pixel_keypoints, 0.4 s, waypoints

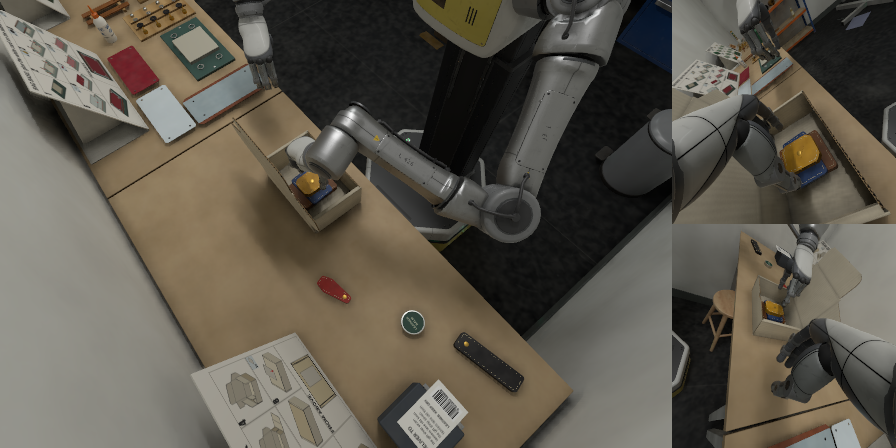R -174 -395 960, 5 40 91, 12 91 -41, 31, tips 15 27 134, 25 74 136, 7 74 135, -11 74 131. L -59 -131 881, 4 39 92, 64 69 -32, 55, tips 11 -2 134, 16 -100 136, 7 -47 80, -11 -43 71. Base. Camera 1654, -5 -40 -91

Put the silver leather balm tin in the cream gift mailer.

R424221499434267501435292498t500500500i500500500 L514442398524496412504467411t500500500i500501500m500500500r500500500 B500500500
